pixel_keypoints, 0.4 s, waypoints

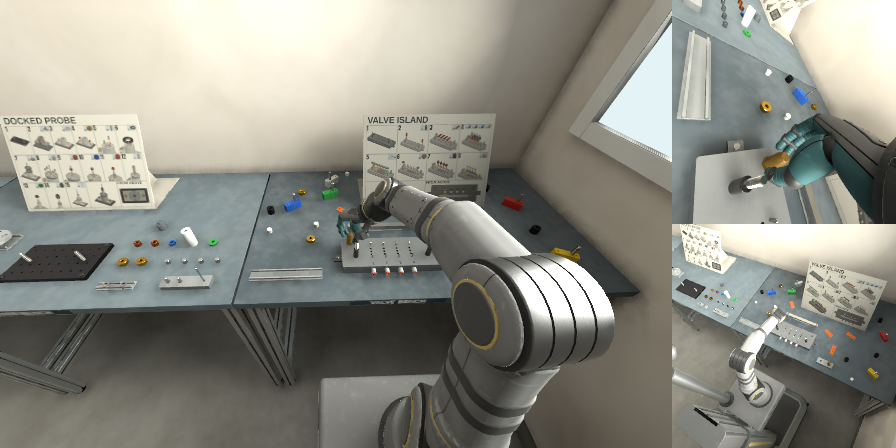R 37 35 674, 1 73 69, -68 -50 54, 27, tips 13 20 105, 18 59 106, 4 59 105. Base. Camera 551, 0 -72 -69

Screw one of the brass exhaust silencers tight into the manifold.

R514466498519515522505519476t500500500i500500500m500500500
